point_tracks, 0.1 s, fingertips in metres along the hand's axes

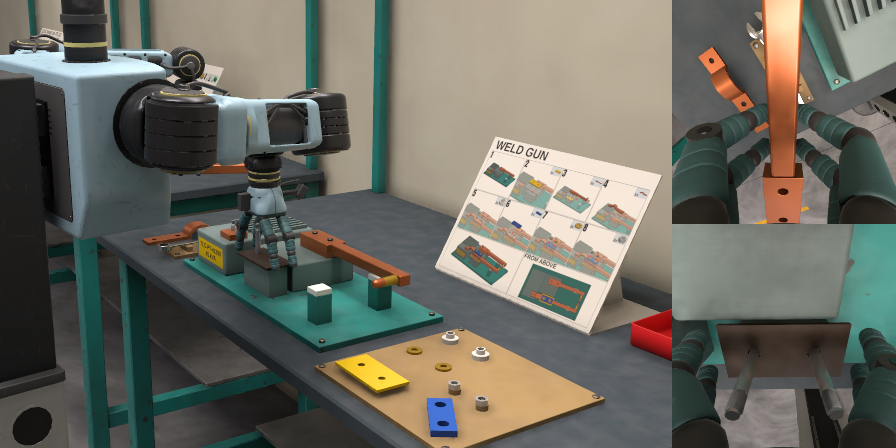R -133 56 1772, -1 96 27, 54 23 -81, 112, tips 19 -72 127, 19 72 128, -19 72 128, -19 -72 128. L -312 -121 2011, 0 96 27, 5 27 -96, 17, tips 19 16 130, 19 -18 131, -19 -18 131, -19 16 131. Base. Camera 611, 1 -96 -27
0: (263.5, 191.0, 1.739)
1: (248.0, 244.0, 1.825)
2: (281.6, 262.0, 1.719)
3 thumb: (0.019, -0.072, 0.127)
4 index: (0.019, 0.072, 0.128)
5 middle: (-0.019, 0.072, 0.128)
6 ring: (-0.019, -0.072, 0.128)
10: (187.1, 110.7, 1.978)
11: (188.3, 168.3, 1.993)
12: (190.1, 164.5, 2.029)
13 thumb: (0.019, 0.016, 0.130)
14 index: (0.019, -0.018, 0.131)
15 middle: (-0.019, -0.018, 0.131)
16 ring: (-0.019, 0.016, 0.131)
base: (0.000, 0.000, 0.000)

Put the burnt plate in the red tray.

0: (263.1, 193.7, 1.739)
1: (247.6, 246.4, 1.825)
2: (281.2, 264.8, 1.719)
3 thumb: (0.019, -0.070, 0.129)
4 index: (0.019, 0.068, 0.130)
5 middle: (-0.019, 0.066, 0.131)
6 ring: (-0.019, -0.068, 0.130)
10: (186.7, 108.0, 1.975)
11: (188.4, 164.9, 1.998)
12: (189.5, 162.6, 2.019)
13 thumb: (0.019, -0.007, 0.120)
14 index: (0.019, 0.014, 0.113)
15 middle: (-0.019, 0.015, 0.113)
16 ring: (-0.019, -0.016, 0.113)
